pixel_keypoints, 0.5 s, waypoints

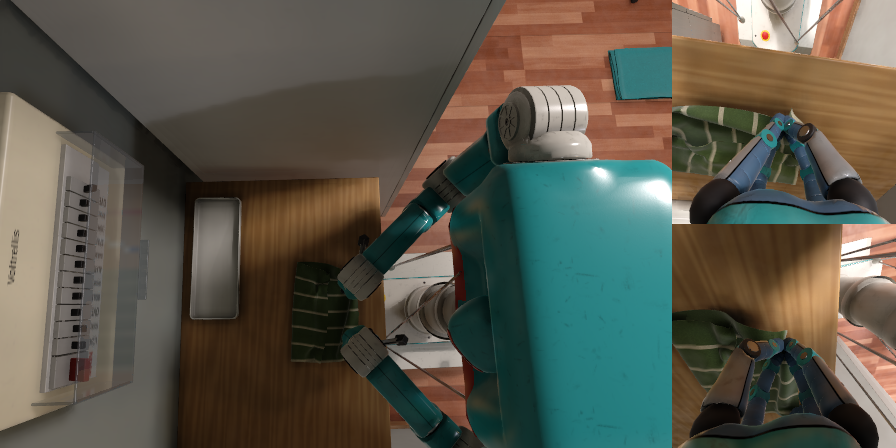R 47 140 1064, 0 18 98, 58 80 -14, 4, tips 0 -9 123, 6 0 127, 0 9 125, -7 0 125. L 52 276 1038, -1 18 98, 81 58 -10, 0, tips 0 4 125, 6 0 128, 0 -7 125, -8 0 123. Base. Camera 1111, 0 -18 -98

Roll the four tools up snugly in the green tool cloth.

R520583498515582497519591498t500510495i479500488m500481489r516500489 L523682498523679498517671498t500485491i477500488m500518488r513500493 B500500500
